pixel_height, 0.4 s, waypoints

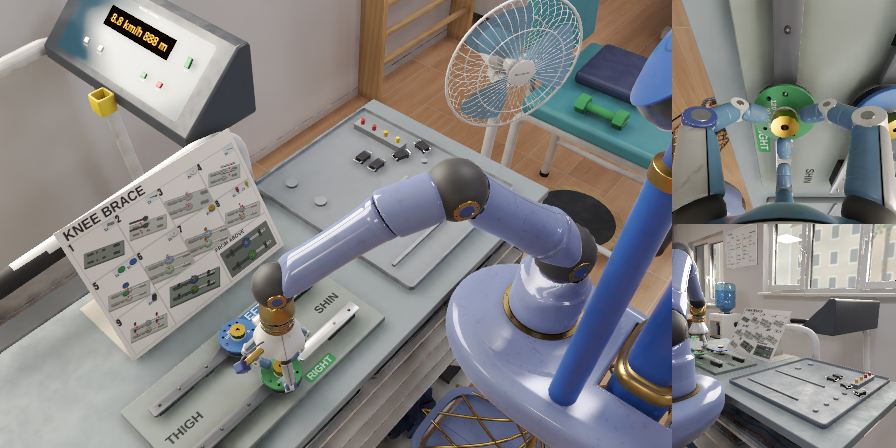R -91 1083 665, 0 100 0, -33 0 94, 39, tips 0 -28 132, 24 14 132, -24 14 132. Base. Camera 1138, 1 72 69, 100 -1 0

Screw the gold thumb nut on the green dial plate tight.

R281368055499403500500t500500499i500500500m500500500 B500500500
